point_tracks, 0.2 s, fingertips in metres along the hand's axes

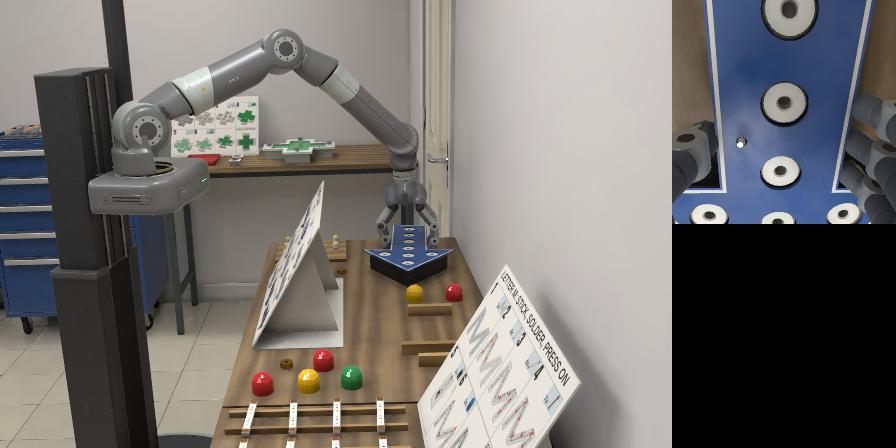R 200 50 2111, 9 95 28, 99 -6 -12, 94, tips 0 -60 176, 30 57 178, 0 57 178, -30 57 178. Base. Camera 700, -3 -96 -28
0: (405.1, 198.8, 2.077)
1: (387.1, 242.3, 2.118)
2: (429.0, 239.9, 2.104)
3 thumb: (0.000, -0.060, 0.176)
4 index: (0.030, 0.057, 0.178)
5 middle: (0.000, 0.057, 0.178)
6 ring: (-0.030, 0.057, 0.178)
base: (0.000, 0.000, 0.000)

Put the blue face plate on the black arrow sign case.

0: (405.4, 200.8, 2.079)
1: (389.8, 243.9, 2.119)
2: (426.4, 242.2, 2.106)
3 thumb: (0.000, -0.044, 0.176)
4 index: (0.030, 0.047, 0.178)
5 middle: (0.000, 0.047, 0.178)
6 ring: (-0.030, 0.047, 0.178)
